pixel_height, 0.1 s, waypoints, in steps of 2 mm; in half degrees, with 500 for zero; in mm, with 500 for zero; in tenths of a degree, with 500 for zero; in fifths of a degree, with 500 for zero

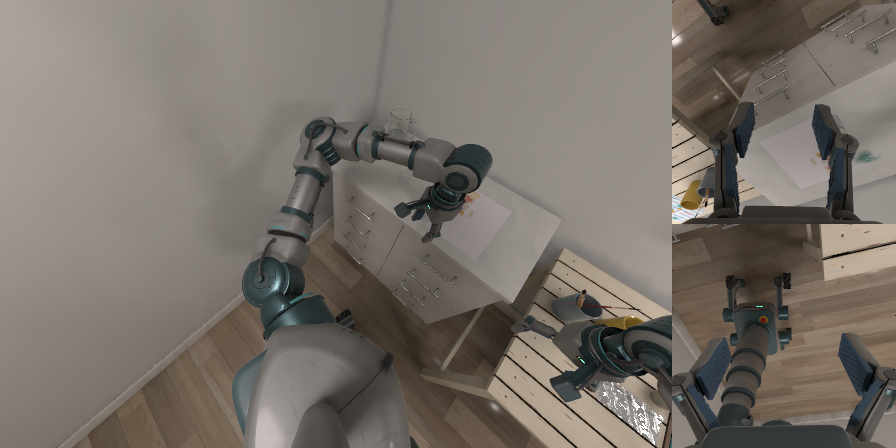R 418 534 5, 0 100 0, 57 0 -82, 96. L 225 512 287, -1 100 2, -22 -2 98, 55. Base. Head 55 60. Camera 1596, 0 87 50, 100 0 0

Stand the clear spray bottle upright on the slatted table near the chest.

R538349531500500500500 L421226542500500500500 B548495598 E499500
